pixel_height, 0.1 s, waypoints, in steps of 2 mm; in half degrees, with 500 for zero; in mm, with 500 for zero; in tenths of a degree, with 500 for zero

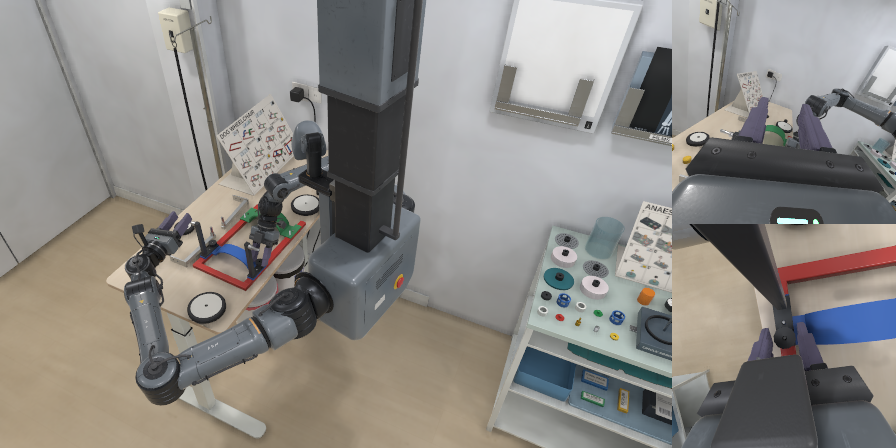R -286 1290 1275, -23 87 -44, -89 0 46, 37. L -483 987 1160, 34 -13 93, 92 -16 -36, 43. Base. Camera 2228, 0 66 75, 100 1 0

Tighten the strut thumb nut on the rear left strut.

R259260469500425500500 L179217620500500500500 B500500500
